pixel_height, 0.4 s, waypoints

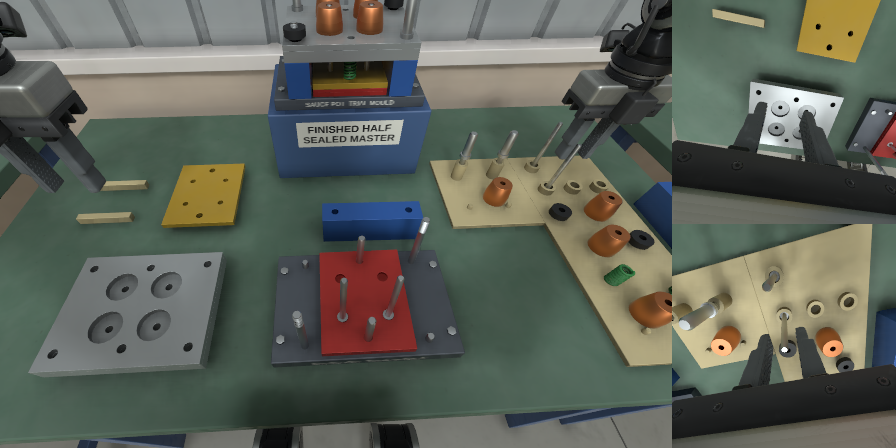R 391 323 407, 0 100 0, 100 0 5, 28. L -300 244 255, 0 100 0, 100 0 0, 39. Base. Head 0 52. Camera 418, 0 79 62, 100 0 0

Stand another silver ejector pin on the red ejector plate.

R570155082500499500472 L069179173 E500500
